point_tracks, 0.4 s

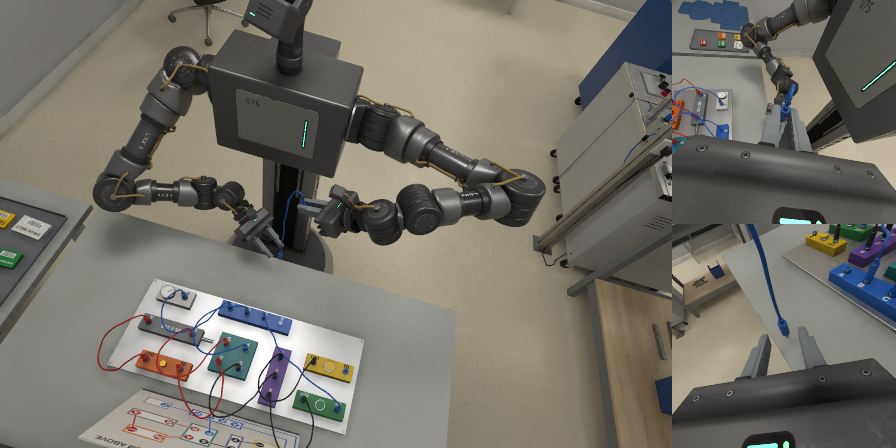R -189 77 1232, 60 77 22, -60 62 -51, 39. L -71 -42 944, -80 -19 57, 53 -66 53, 12. Base. Camera 1986, 16 -54 -83
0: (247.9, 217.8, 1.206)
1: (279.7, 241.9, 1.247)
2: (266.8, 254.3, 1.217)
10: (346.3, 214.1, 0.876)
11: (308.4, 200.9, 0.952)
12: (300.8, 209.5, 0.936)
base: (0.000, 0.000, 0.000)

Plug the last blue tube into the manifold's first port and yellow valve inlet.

0: (252.4, 221.2, 1.202)
1: (284.2, 245.3, 1.244)
2: (271.3, 257.8, 1.213)
10: (346.2, 213.8, 0.875)
11: (307.0, 202.3, 0.949)
12: (302.0, 207.8, 0.939)
